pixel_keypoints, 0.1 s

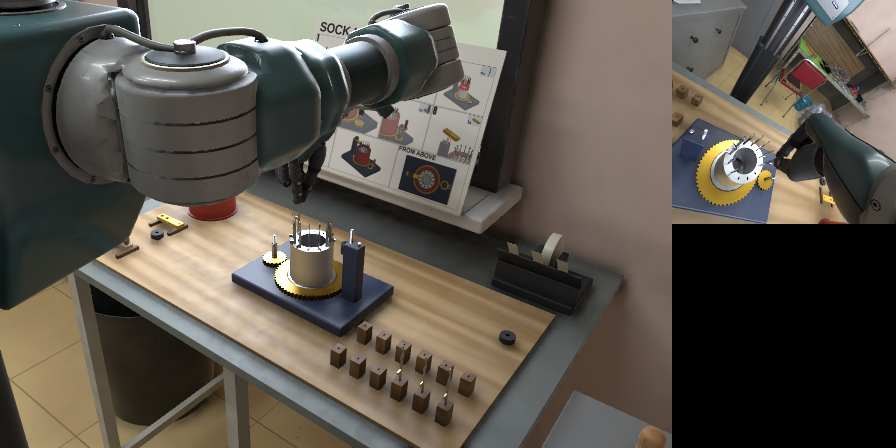R -64 -47 1019, -13 88 46, -71 24 -66, 0, tips 15 39 125, 17 50 125, 7 45 62, -10 43 56, -22 41 51. Base. Camera 636, 4 -88 -48

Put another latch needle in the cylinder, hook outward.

R469362503466460502457464503t503516494i501494497m500500500r500499500l500500500 B500500500
